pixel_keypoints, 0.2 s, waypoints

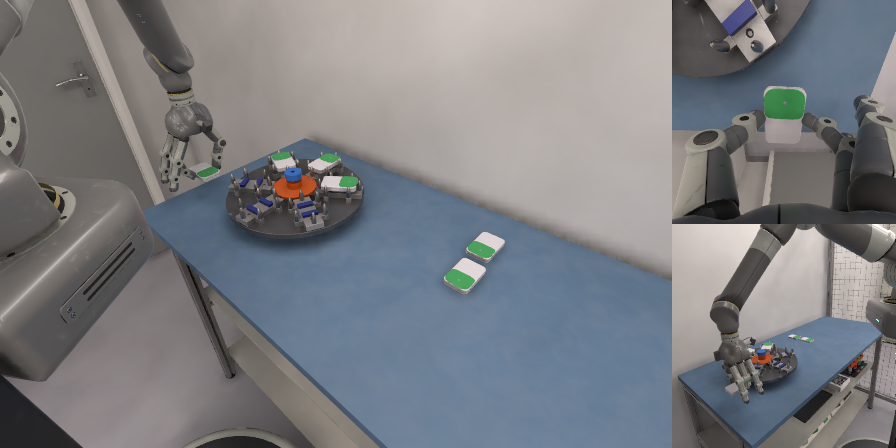R -360 -155 983, 5 79 60, -72 45 -53, 48, tips 0 -37 175, 30 99 175, 0 34 178, -30 95 176. Base. Camera 556, -5 -79 -61

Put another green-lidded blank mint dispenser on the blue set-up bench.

R359375530379429524363441532t500512497i500500500m500483496r500500500
